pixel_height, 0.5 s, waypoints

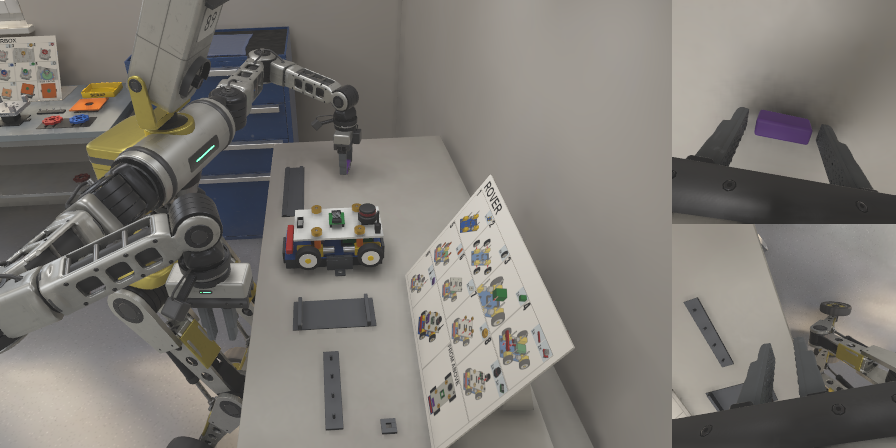R -193 574 510, 0 100 0, -100 0 4, 21. L 9 726 1294, 0 100 0, 23 0 97, 70. Base. Camera 753, -2 59 81, 100 3 0

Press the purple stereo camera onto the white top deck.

R221330179500500500500 L345164024500500500455 B500500500
